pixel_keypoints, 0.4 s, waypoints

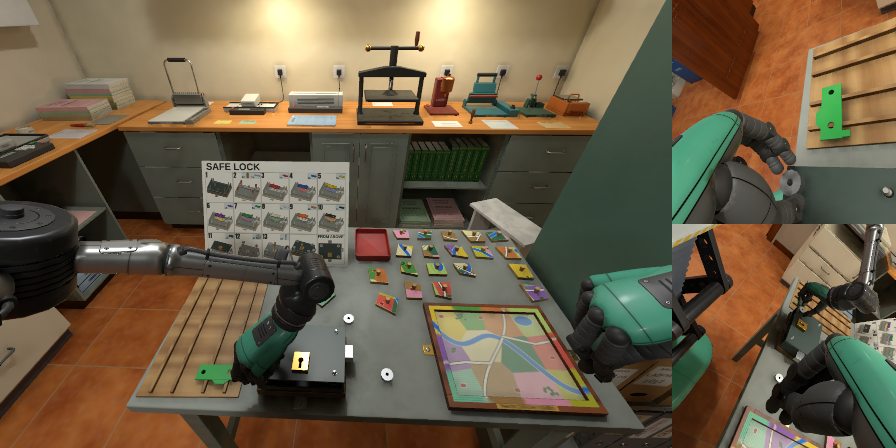R 290 159 312, 1 80 60, -100 -4 7, 0, tips 15 59 118, 22 44 122, 5 40 120, -10 42 57, -21 42 51. L -131 260 519, 1 80 60, 87 -30 39, 27, tips 15 -27 124, 24 -70 125, 6 -69 125, -10 -40 65, -22 -39 59. Base. Head 6 34. Camera 1398, -1 -80 -60

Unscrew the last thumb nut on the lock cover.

Rt502504498i499497499m500501500r500500500l500500500 L417655502440703499418719503t499498500i500504500m500504501r500500502l500500501 B500500500
